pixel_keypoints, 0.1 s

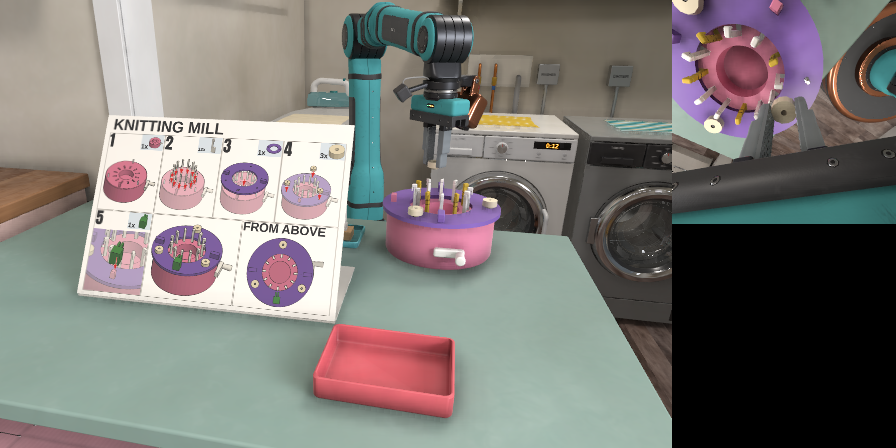R 196 -127 1004, -1 93 36, -59 -30 75, 24. Camera 399, 1 -94 -35

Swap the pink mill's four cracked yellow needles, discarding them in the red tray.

R620315471616411479612408465
